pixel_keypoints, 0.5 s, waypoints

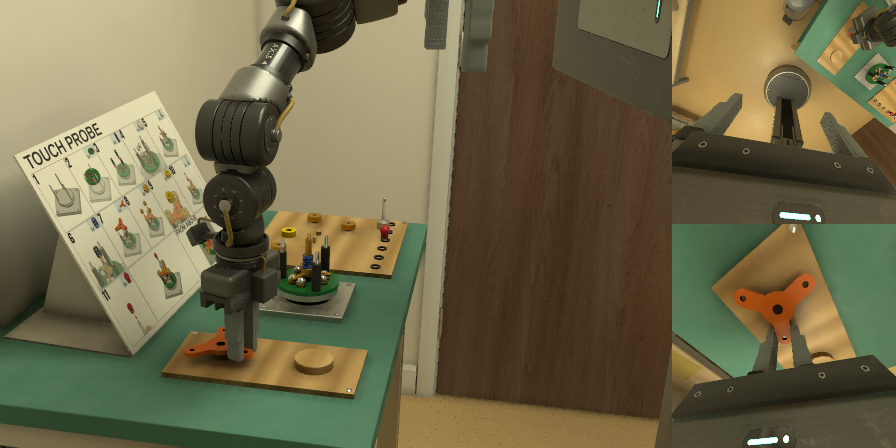R -121 158 1209, -2 94 35, 50 -29 81, 19. L 110 -166 871, -3 94 34, -18 -34 92, 110. Camera 592, 3 -94 -34

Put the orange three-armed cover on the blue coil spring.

R419492511412626514427614506 L626093500597219500638254500
